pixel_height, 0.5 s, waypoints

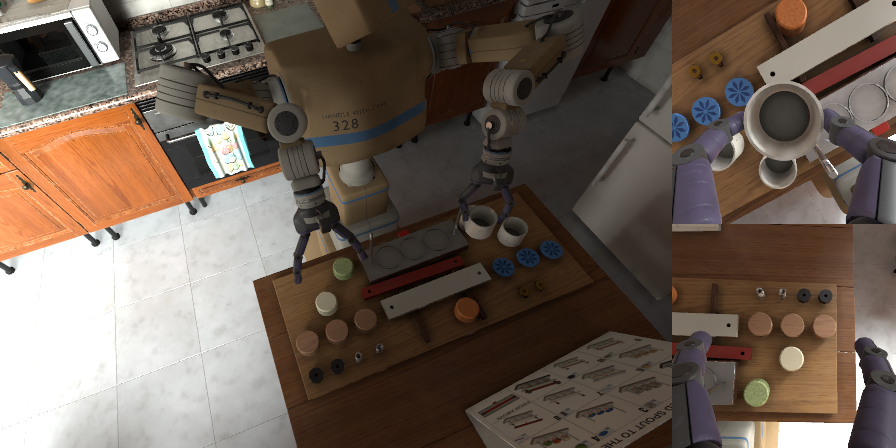R -62 704 382, 18 84 -51, -94 0 -35, 126, tips 0 -74 146, 0 74 147. L 307 774 541, -5 92 -40, -99 0 12, 61, tips 0 39 146, 0 -38 147. Base. Camera 963, -6 82 57, 100 7 0

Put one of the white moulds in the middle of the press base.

R329265258t500500500i500500500 L429227137499507500485t500484497i500523495 B500500500
